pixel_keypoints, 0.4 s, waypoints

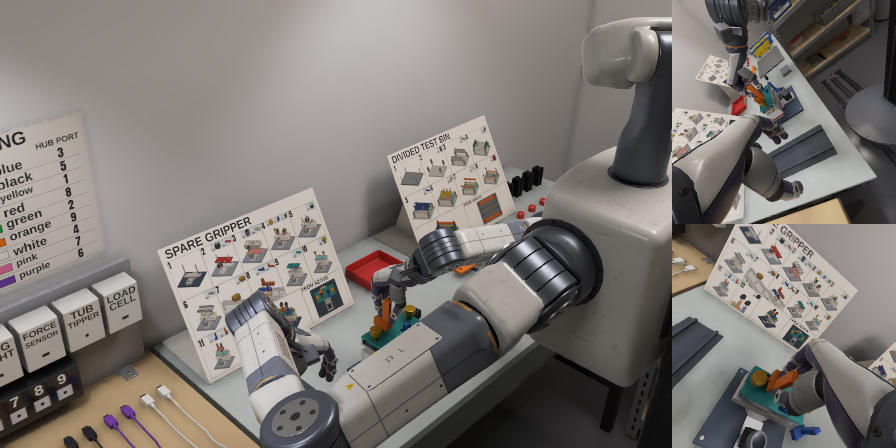R 103 185 1511, -6 88 48, -67 -39 63, 6, tips 14 30 124, 16 57 125, 6 45 62, -10 43 56, -22 42 51. L -46 284 1297, 0 87 50, -66 37 -65, 67, tips 15 -6 124, 24 -88 126, 7 -88 126, -10 -40 66, -22 -39 59. Base. Camera 1059, 0 -87 -50

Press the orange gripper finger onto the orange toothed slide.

R554563502551641502545635500t504522492i504478491m500500500r500500500l501499501 L472657500455758499491718501t500500500i500500500m500500500r500500500l500500500
